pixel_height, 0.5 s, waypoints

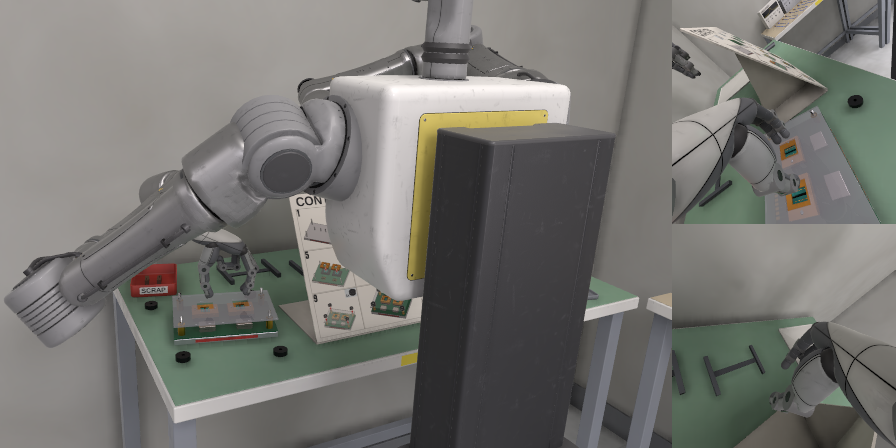R 15 372 1410, 0 100 0, 45 0 89, 24, tips 14 23 134, 16 79 135, 7 47 80, -11 44 71. L -197 508 1165, 2 100 0, -91 2 -41, 56, tips 13 -15 134, 26 -87 135, 7 -87 135, -11 -43 71. Base. Camera 589, 1 30 96, 100 -4 0

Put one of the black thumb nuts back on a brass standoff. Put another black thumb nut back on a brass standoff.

R334197216500500500501t500500500i500500500m499500500r500500501 L217289080500496501501t500501500i500500500m500500500r500500500 B500500500
